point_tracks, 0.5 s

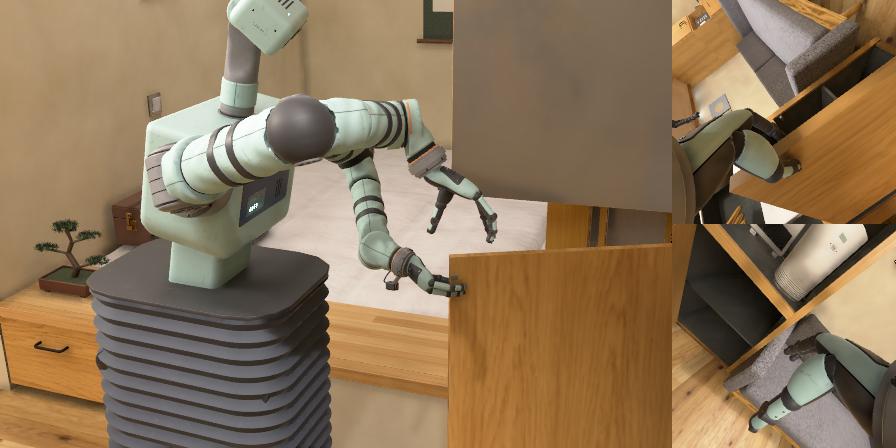R 205 12 1412, 3 94 33, 92 10 -38, 81, tips 13 -10 103, 18 89 104, 3 89 105. L 260 134 1814, 98 18 8, -2 -33 94, 13, tips 12 -25 104, 17 -50 105, 3 -50 105. Camera 1493, -3 -94 -33
0: (461.1, 159.5, 1.372)
1: (430.4, 227.2, 1.431)
2: (490.4, 233.6, 1.393)
3: (0.013, -0.010, 0.103)
4: (0.018, 0.089, 0.104)
5: (0.003, 0.089, 0.105)
10: (403.0, 276.6, 1.805)
11: (457.4, 283.6, 1.830)
12: (459.8, 289.9, 1.799)
13: (0.012, -0.025, 0.104)
14: (0.017, -0.050, 0.105)
15: (0.003, -0.050, 0.105)

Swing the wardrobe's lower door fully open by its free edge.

0: (461.0, 159.7, 1.372)
1: (430.4, 227.5, 1.431)
2: (490.3, 233.8, 1.393)
10: (400.4, 253.2, 1.935)
11: (452.7, 262.3, 1.943)
12: (453.1, 265.7, 1.924)
13: (0.015, -0.043, 0.098)
14: (0.017, -0.039, 0.101)
15: (0.004, -0.045, 0.102)
